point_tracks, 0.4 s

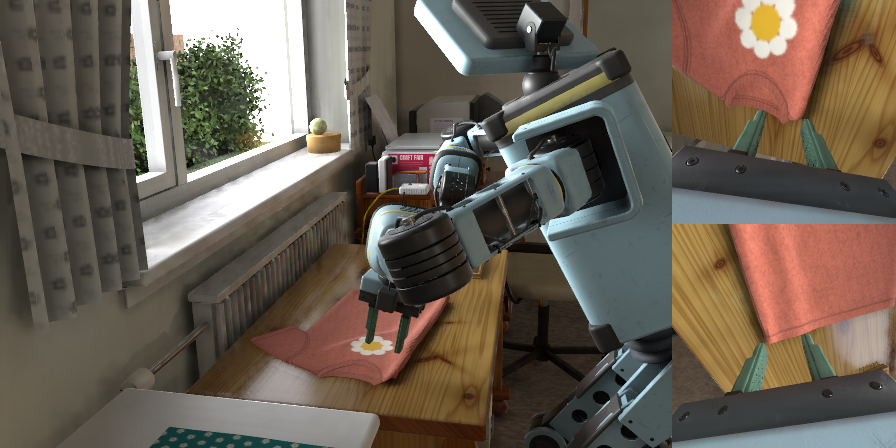R 241 114 1571, -14 94 32, -92 -24 31, 45. L 88 211 1221, -14 93 33, 91 25 -33, 45. Base. Camera 586, -5 -97 -25
0: (448.6, 223.8, 1.533)
1: (452.2, 275.8, 1.561)
2: (425.3, 268.5, 1.581)
10: (394.9, 279.5, 1.182)
11: (400.7, 345.3, 1.211)
12: (366.9, 334.1, 1.232)
base: (0.000, 0.000, 0.000)

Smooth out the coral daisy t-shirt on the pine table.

0: (428.7, 207.0, 1.539)
1: (438.5, 259.0, 1.562)
2: (411.4, 254.7, 1.584)
10: (369.8, 256.9, 1.191)
11: (383.3, 322.7, 1.214)
12: (349.6, 315.6, 1.238)
